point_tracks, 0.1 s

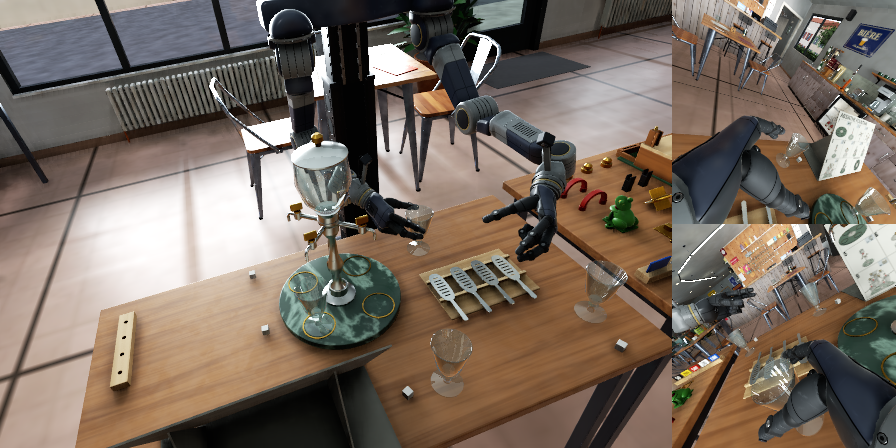R 214 -12 1071, 96 25 13, -5 61 -79, 96, tips 15 -10 124, 24 105 125, 6 104 126, -10 40 66, -21 39 59. L 337 22 809, -85 52 9, -27 -57 78, 96, tips 15 12 123, 24 -105 125, 6 -107 125, -10 -40 66, -21 -39 60. Base. Camera 765, -10 -79 -61
0: (372.9, 207.0, 1.055)
1: (413.6, 205.8, 1.116)
2: (418.3, 232.2, 1.025)
3: (0.015, -0.010, 0.124)
4: (0.024, 0.105, 0.125)
5: (0.006, 0.104, 0.126)
6: (-0.010, 0.040, 0.066)
7: (-0.021, 0.039, 0.059)
10: (557.5, 202.7, 0.798)
11: (487.4, 217.8, 0.854)
12: (521.7, 252.0, 0.763)
13: (0.015, 0.012, 0.123)
14: (0.024, -0.105, 0.125)
15: (0.006, -0.107, 0.125)
16: (-0.010, -0.040, 0.066)
17: (-0.021, -0.039, 0.060)
base: (0.000, 0.000, 0.000)

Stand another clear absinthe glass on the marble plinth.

0: (373.1, 207.0, 1.055)
1: (413.8, 206.2, 1.115)
2: (418.4, 231.8, 1.026)
3: (0.015, -0.006, 0.125)
4: (0.024, 0.100, 0.126)
5: (0.006, 0.100, 0.126)
7: (-0.021, 0.039, 0.060)
10: (557.5, 202.6, 0.798)
11: (487.4, 217.8, 0.854)
12: (521.8, 252.0, 0.763)
14: (0.023, -0.106, 0.125)
15: (0.007, -0.107, 0.125)
